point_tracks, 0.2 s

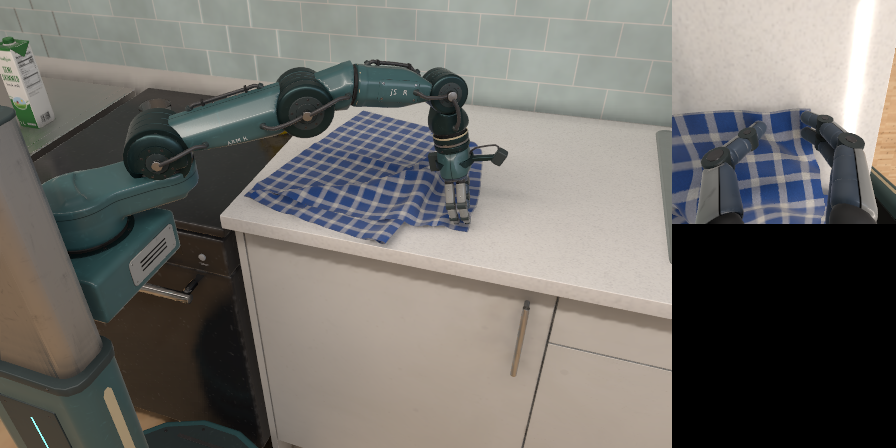R 230 -25 1074, 25 85 46, -33 52 -79, 34, tips 0 -25 122, 10 23 123, -10 24 123. Camera 699, -4 -81 -58
0: (452.1, 149.0, 1.019)
1: (464.6, 201.9, 1.096)
2: (459.8, 217.1, 1.053)
3: (0.000, -0.025, 0.122)
4: (0.010, 0.023, 0.123)
5: (-0.010, 0.024, 0.123)

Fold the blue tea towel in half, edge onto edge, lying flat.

0: (451.1, 152.6, 1.028)
1: (464.4, 204.8, 1.105)
2: (459.6, 219.9, 1.062)
3: (0.000, -0.024, 0.123)
4: (0.010, 0.024, 0.123)
5: (-0.010, 0.024, 0.124)
